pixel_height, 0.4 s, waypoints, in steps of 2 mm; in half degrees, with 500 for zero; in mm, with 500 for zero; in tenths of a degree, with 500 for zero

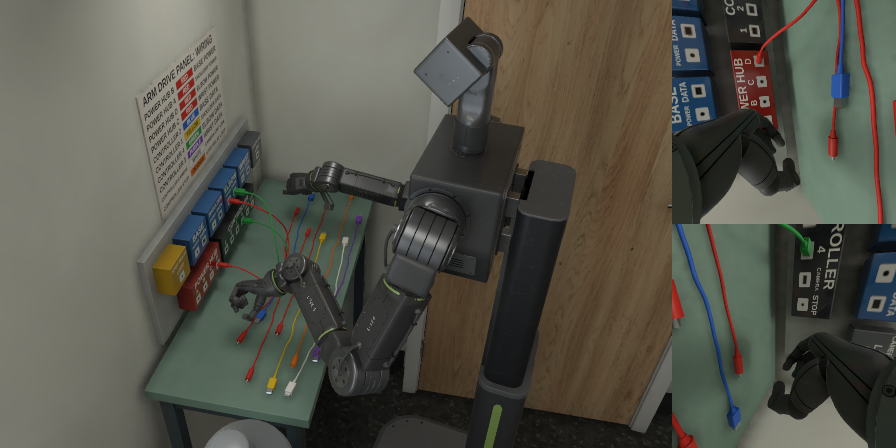R -117 1046 1553, -3 68 73, -100 0 -4, 9, tips 15 24 91, 15 55 92, 5 37 62, -8 34 56, -18 33 50. L -234 1049 1035, -52 68 -51, 70 0 -71, 10, tips 14 -23 91, 14 -55 92, 5 -37 62, -8 -34 55, -18 -33 50. Base. Camera 1975, 0 60 80, 100 0 0

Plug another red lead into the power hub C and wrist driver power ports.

R295201444500504500501t500500500i500499500m500500500l500500500 L237328444500491500500t500500500i500500500m500500501r500500500l500500500
